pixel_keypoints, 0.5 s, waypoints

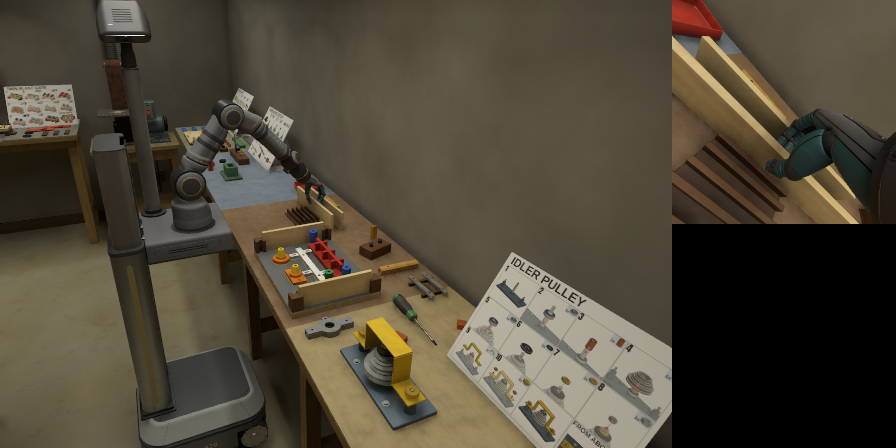R -90 -96 1855, -3 91 42, 89 -17 42, 22, tips 13 22 105, 17 57 105, 3 56 105. Base. Camera 765, 2 -91 -42

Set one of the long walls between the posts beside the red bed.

R477422500475465502480463498t500510500i500493500m500491500 B500500500
